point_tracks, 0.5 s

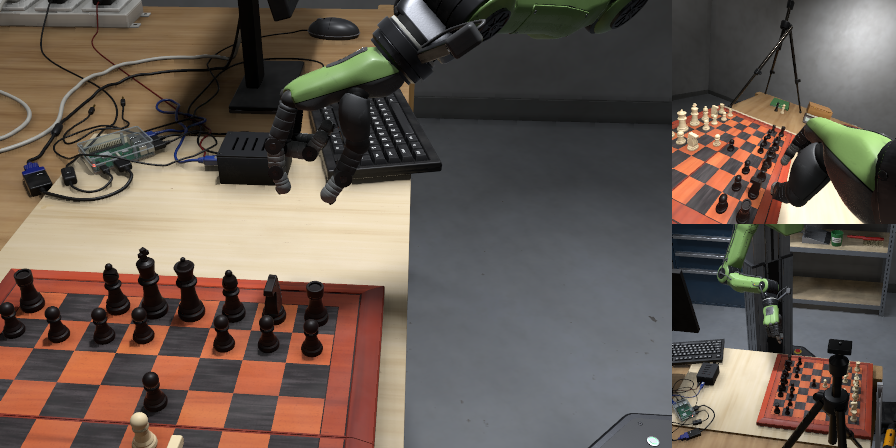R -27 -37 686, -20 94 29, -98 -20 -2, 15, tips 15 26 124, 16 68 125, 6 43 74, -10 40 66. Camera 1291, -2 -83 -56
0: (331.7, 55.6, 0.652)
1: (324.4, 187.5, 0.686)
2: (287.7, 179.8, 0.686)
3: (0.015, 0.026, 0.124)
4: (0.016, 0.068, 0.125)
5: (0.006, 0.043, 0.074)
6: (-0.010, 0.040, 0.066)

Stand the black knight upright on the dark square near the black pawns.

0: (295.2, 84.4, 0.637)
1: (303.3, 215.4, 0.679)
2: (265.7, 210.2, 0.681)
3: (0.015, 0.025, 0.124)
4: (0.015, 0.069, 0.125)
